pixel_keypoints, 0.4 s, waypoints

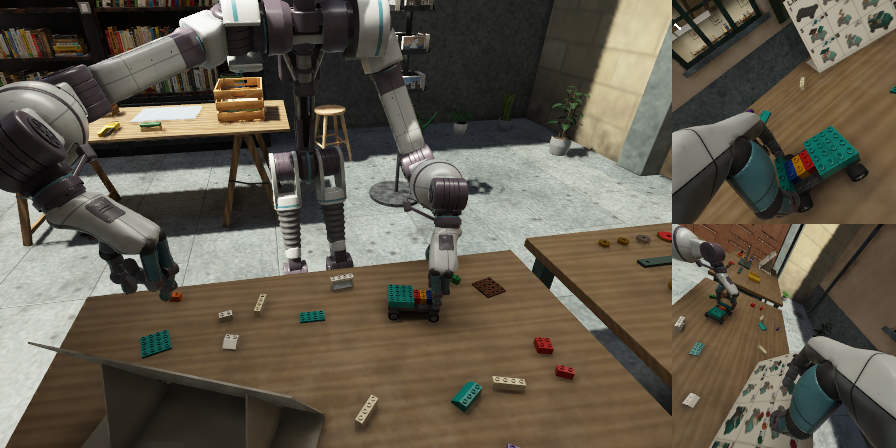R -300 100 624, 0 86 52, 96 13 -23, 26, tips 22 26 153, 22 90 155, 9 54 92. L 249 174 998, 1 86 52, 8 -52 85, 37, tips 21 -19 153, 21 -96 155, 9 -55 78. Base. Camera 723, -1 -86 -52

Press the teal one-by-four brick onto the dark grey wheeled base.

R290496500300589499322597501t500500500i500500500m500500499 L603545499596595492598611505t501476496i503523496m500500500 B500500500
